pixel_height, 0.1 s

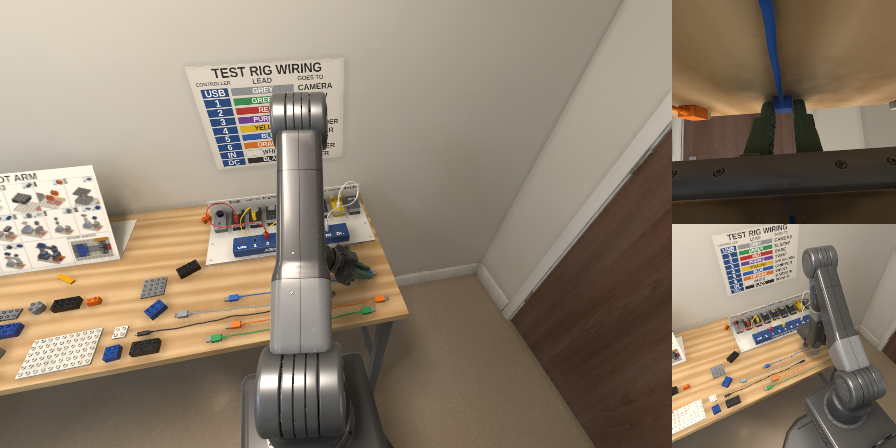R 95 738 547, 77 61 16, -21 0 98, 16. Base. Head -12 44. Camera 755, 0 70 72, 100 0 0

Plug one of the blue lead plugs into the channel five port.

R366269029500500500484 B500500500 E500499
